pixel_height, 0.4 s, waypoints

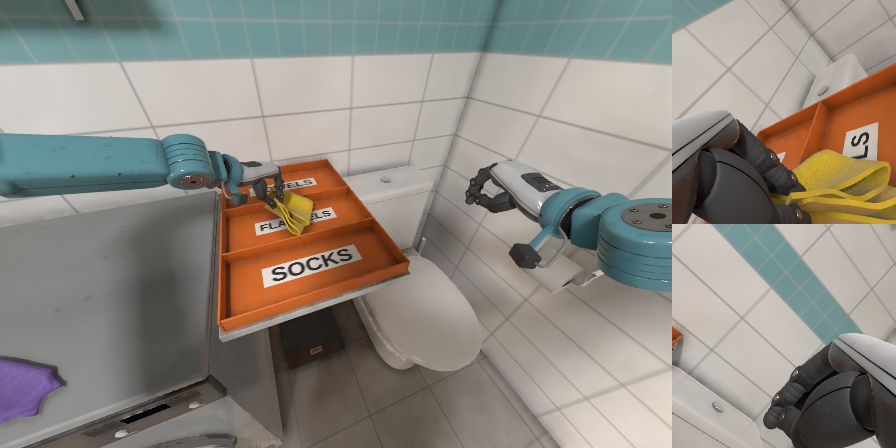R 257 237 352, -10 77 63, -11 -64 76, 0, tips 13 57 115, 21 44 119, 3 56 123. L -146 313 468, 15 95 26, -49 30 -82, 5, tips 13 -29 126, 21 -48 125, 7 -51 126. Base. Head 9 40. Camera 397, 0 65 76, 100 0 0

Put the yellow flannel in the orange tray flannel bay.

R471198160500500500520t501472510i501520506m500508503 L268211063520500487495t507459482i497522488m498514492 E500500
